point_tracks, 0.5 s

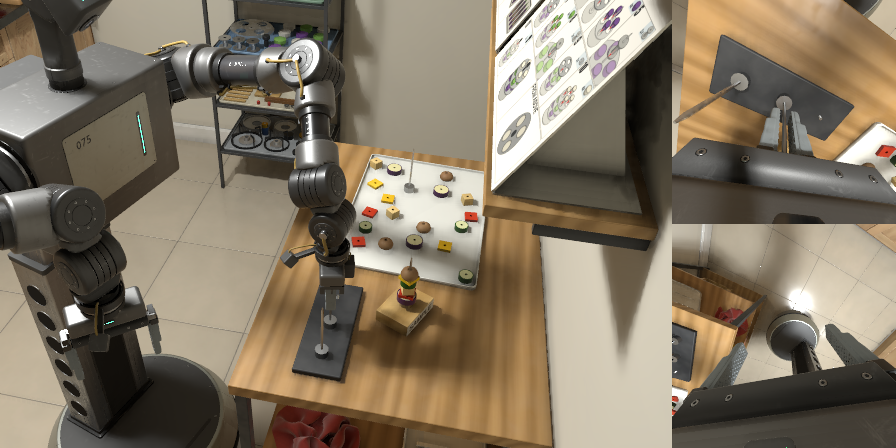R -346 213 1036, -3 77 63, -89 27 -36, 110. L -11 156 1331, -2 77 63, -3 -63 77, 13. Base. Camera 1053, 3 -77 -63
0: (102.2, 304.3, 0.959)
1: (157.9, 343.1, 1.059)
2: (74.9, 370.8, 1.012)
10: (330.7, 255.9, 1.255)
11: (329.2, 293.5, 1.344)
12: (329.7, 305.4, 1.318)
base: (0.000, 0.000, 0.000)

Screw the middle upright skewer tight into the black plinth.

0: (102.5, 304.1, 0.960)
1: (158.1, 342.9, 1.059)
2: (75.1, 370.6, 1.012)
10: (331.0, 255.8, 1.255)
11: (322.0, 297.3, 1.335)
12: (337.4, 301.3, 1.328)
